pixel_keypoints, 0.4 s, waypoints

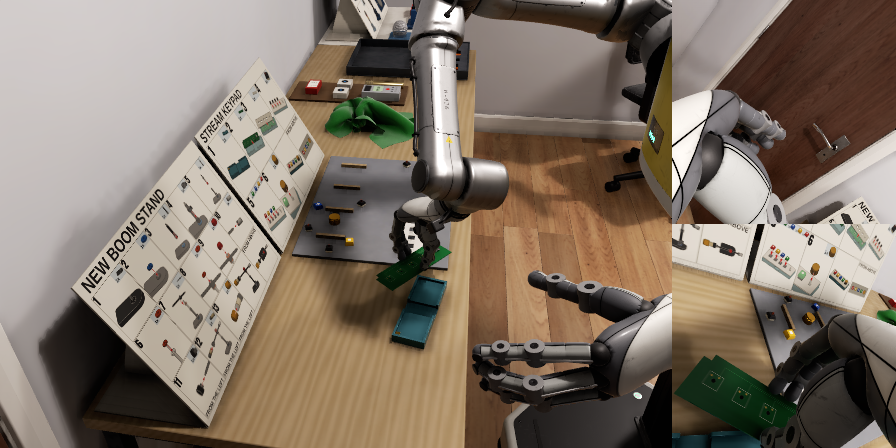R 142 59 1135, 2 80 60, -63 -45 63, 31, tips 14 24 134, 26 70 136, 7 73 136, -12 46 60. L 168 85 574, -79 -15 60, 56 -57 60, 104, tips 9 10 133, 25 -112 135, 6 -113 135, -11 -113 131. Base. Camera 794, -3 -82 -58

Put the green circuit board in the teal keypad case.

R585498477589584485572574471t501511498i499494498m500495499r500500500 L819686500702573500651704500 B500500500
